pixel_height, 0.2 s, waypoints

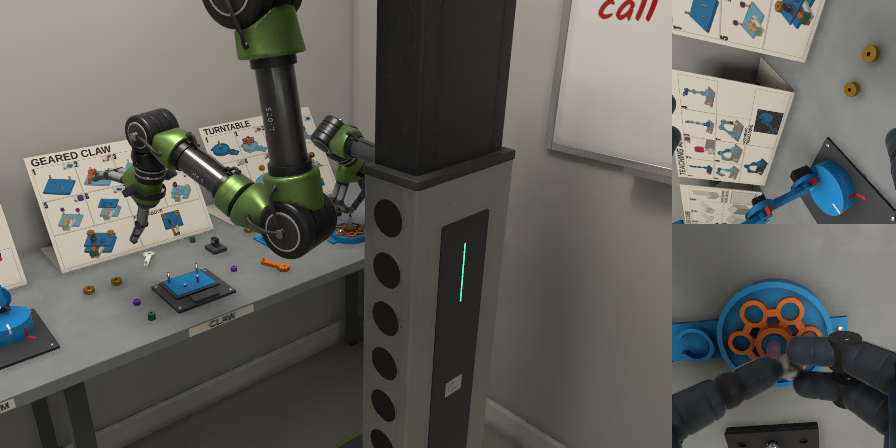R 36 607 1507, 0 100 1, -77 1 -64, 5, tips 0 -11 129, 12 10 130, -12 12 131. L -464 460 1177, -68 56 47, 46 83 -32, 126, tips 0 75 145, 12 -74 147, -12 -74 147. Base. Camera 692, 0 39 92, 100 1 0

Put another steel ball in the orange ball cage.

R353220060500501500495t500503499i500499500m500496498 L117206232 B500500500
